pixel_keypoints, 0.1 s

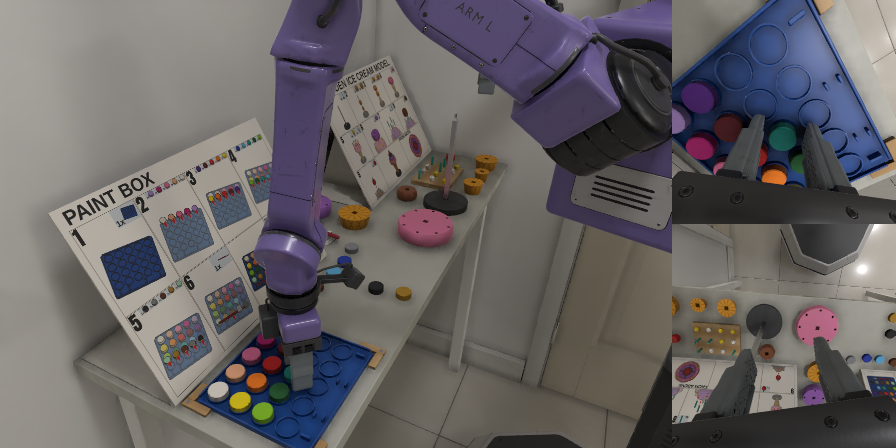R 292 -274 962, 0 87 50, -23 49 -84, 60. L -55 206 708, 0 87 50, 29 48 -83, 41. Base. Camera 1335, 0 -87 -50

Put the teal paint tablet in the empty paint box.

R658190500 L458614500466738497457688503 B500500500
